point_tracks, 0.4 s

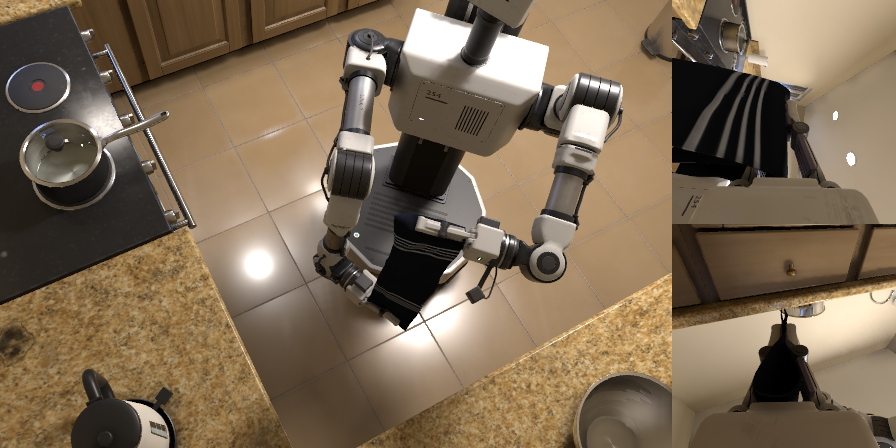R 144 226 1541, 73 62 -28, 68 -64 35, 2. L 157 4 1143, -95 -30 5, 3 -27 -96, 2. Camera 2317, 8 -42 -91
0: (358.1, 284.4, 1.575)
1: (392.1, 320.0, 1.538)
2: (398.0, 313.7, 1.545)
10: (487.9, 245.6, 1.137)
11: (423.9, 223.8, 1.132)
12: (421.9, 227.0, 1.154)

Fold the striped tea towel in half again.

0: (353.2, 289.5, 1.555)
1: (390.4, 323.0, 1.521)
2: (395.1, 317.2, 1.531)
10: (486.4, 248.3, 1.144)
11: (422.9, 226.6, 1.140)
12: (420.9, 229.7, 1.161)
